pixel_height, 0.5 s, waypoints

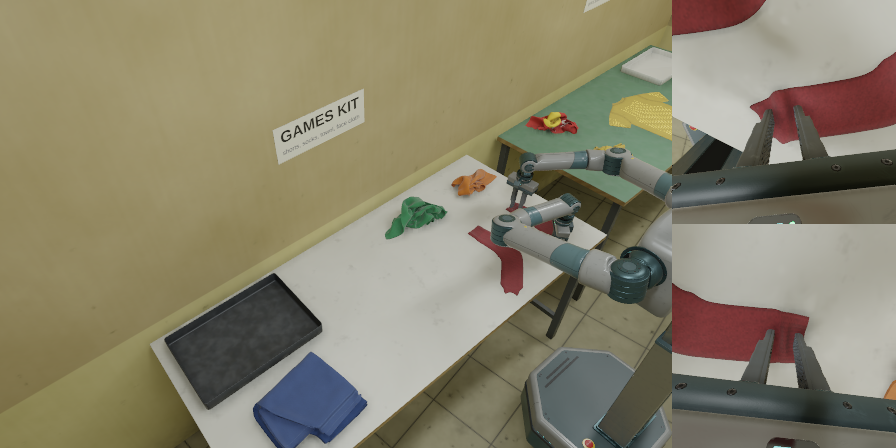R 745 1611 1721, -1 100 0, -68 -1 74, 29. L 827 1611 1446, 0 100 0, 19 0 98, 31. Base. Camera 1625, -4 70 72, 100 6 0

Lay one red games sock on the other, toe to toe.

R517207011500500500494 L551247012500501500491 B500500500
